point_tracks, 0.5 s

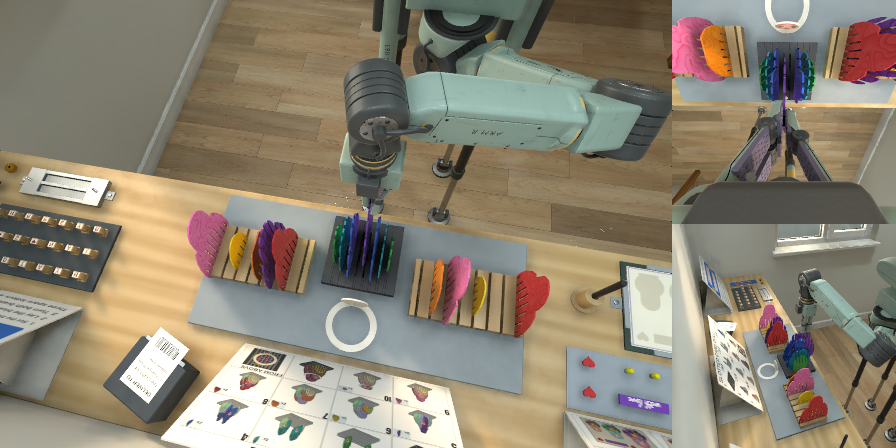R 59 -42 660, 6 37 93, -98 -16 13, 2. Camera 1650, -6 -38 -92
0: (372.0, 160.9, 0.549)
1: (376.9, 198.9, 0.658)
2: (363.7, 196.8, 0.661)

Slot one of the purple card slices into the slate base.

0: (369.3, 179.4, 0.549)
1: (373.9, 214.5, 0.658)
2: (362.1, 212.6, 0.661)
